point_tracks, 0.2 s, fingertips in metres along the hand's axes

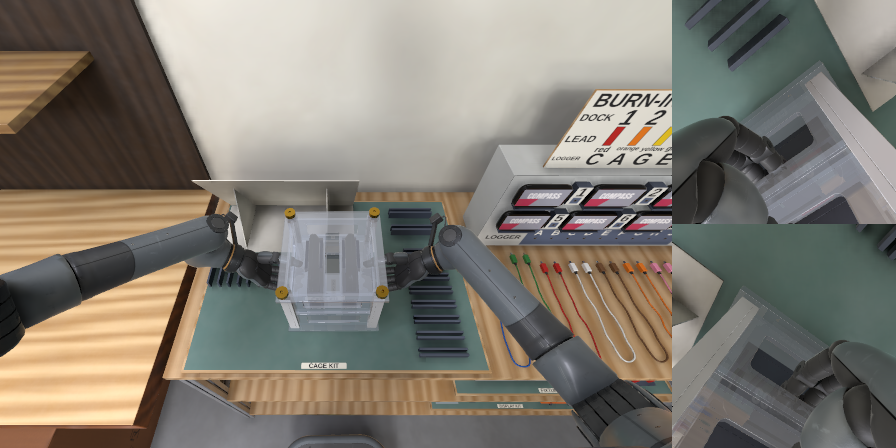R 78 105 748, -100 -2 1, -1 64 77, 25, tips 14 29 122, 26 72 124, 6 68 124, -15 76 121. L -93 104 749, 100 0 -1, -1 -64 -77, 24, tips 15 -30 122, 26 -73 124, 6 -69 124, -15 -79 121. Base. Head -1 52. Camera 815, 0 -62 -79
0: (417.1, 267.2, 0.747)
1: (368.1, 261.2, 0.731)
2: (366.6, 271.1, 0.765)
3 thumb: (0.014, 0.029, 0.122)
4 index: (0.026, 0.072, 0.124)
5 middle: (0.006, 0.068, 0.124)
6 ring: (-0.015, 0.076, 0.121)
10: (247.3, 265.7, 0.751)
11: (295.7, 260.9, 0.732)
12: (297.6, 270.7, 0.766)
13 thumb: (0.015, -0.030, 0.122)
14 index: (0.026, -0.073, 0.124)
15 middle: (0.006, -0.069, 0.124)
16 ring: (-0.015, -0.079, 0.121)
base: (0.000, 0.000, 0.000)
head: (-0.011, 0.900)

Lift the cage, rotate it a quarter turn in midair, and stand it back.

0: (416.6, 271.0, 0.766)
1: (368.6, 267.7, 0.756)
2: (367.7, 274.1, 0.778)
3 thumb: (0.020, 0.057, 0.111)
4 index: (0.024, 0.051, 0.119)
5 middle: (0.006, 0.057, 0.121)
6 ring: (-0.015, 0.070, 0.120)
10: (247.5, 271.6, 0.767)
11: (295.4, 268.1, 0.756)
12: (296.5, 274.4, 0.778)
13 thumb: (0.020, -0.056, 0.111)
14 index: (0.025, -0.050, 0.119)
15 middle: (0.006, -0.059, 0.121)
16 ring: (-0.015, -0.074, 0.121)
